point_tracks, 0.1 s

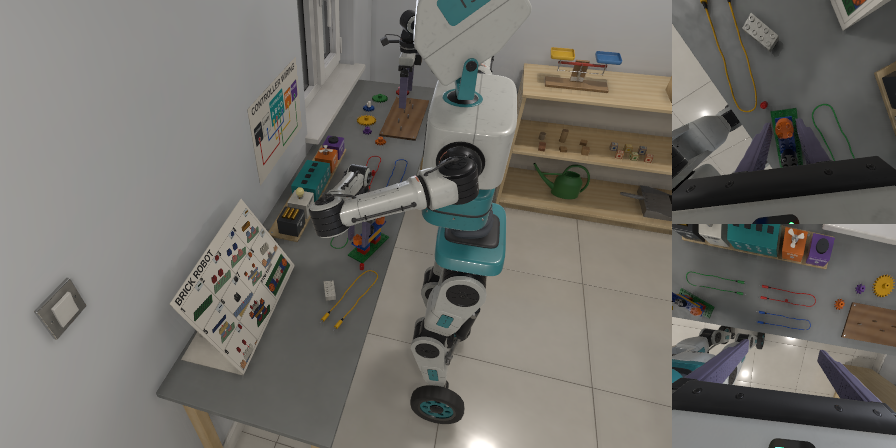R 251 -462 1700, 3 74 67, 27 -65 71, 128. L 73 50 1558, 3 74 67, -78 -40 48, 45. Base. Camera 1897, -3 -74 -67
0: (407.2, 62.4, 1.620)
1: (401.2, 104.4, 1.648)
2: (408.0, 85.6, 1.753)
10: (357.2, 210.6, 1.478)
11: (349.3, 234.2, 1.574)
12: (365.2, 242.4, 1.543)
base: (0.000, 0.000, 0.000)

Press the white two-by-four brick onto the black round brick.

0: (407.2, 62.4, 1.620)
1: (401.2, 104.4, 1.648)
2: (408.0, 85.7, 1.753)
10: (356.5, 206.7, 1.462)
11: (348.4, 230.9, 1.558)
12: (364.7, 238.9, 1.528)
